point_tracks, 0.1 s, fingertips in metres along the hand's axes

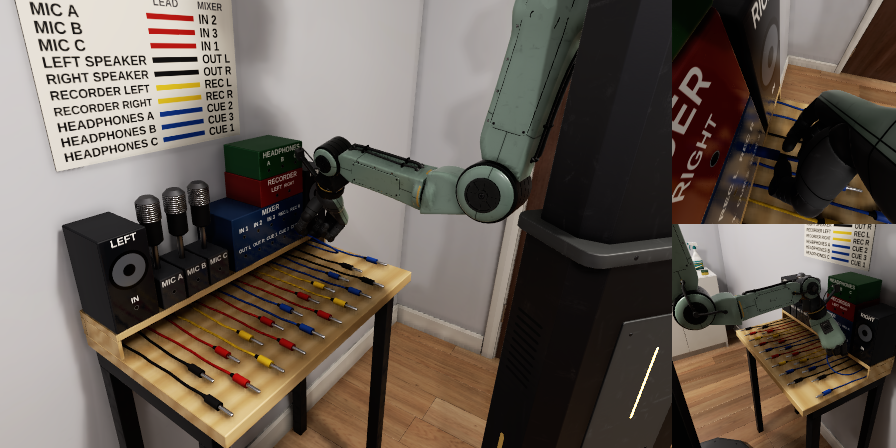R -76 33 1093, -59 75 31, 59 13 80, 4, tips 22 40 129, 24 74 131, 8 52 86, -14 49 77. Base. Camera 539, 2 -92 -39
0: (332.6, 199.7, 1.056)
1: (301.9, 235.4, 1.083)
2: (308.0, 236.4, 1.103)
3 thumb: (0.022, 0.040, 0.129)
4 index: (0.024, 0.074, 0.131)
5 middle: (0.008, 0.052, 0.086)
6 ring: (-0.014, 0.049, 0.077)
base: (0.000, 0.000, 0.000)

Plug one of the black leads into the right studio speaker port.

0: (336.2, 199.3, 1.051)
1: (305.1, 235.2, 1.077)
2: (311.5, 236.3, 1.098)
3 thumb: (0.023, 0.039, 0.129)
5 middle: (0.008, 0.052, 0.089)
6 ring: (-0.014, 0.048, 0.079)
